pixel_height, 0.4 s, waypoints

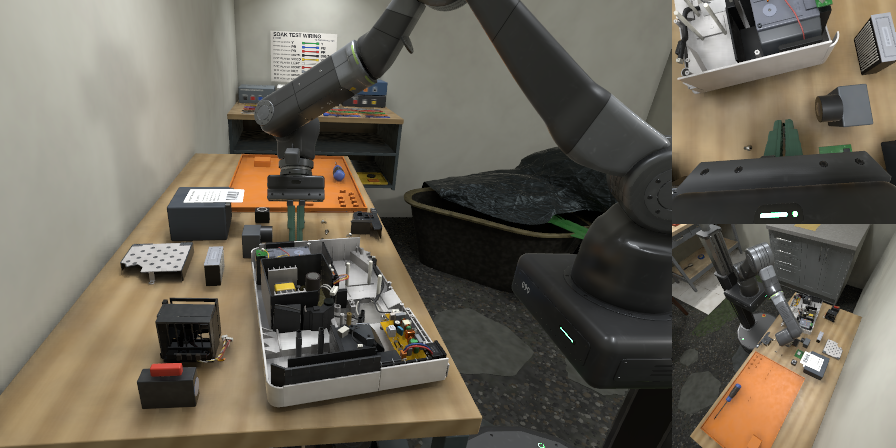R -62 357 720, 4 89 -46, -100 0 -9, 4. Camera 379, 2 41 91, 100 -5 0

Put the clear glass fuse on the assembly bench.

R295238018500500500502
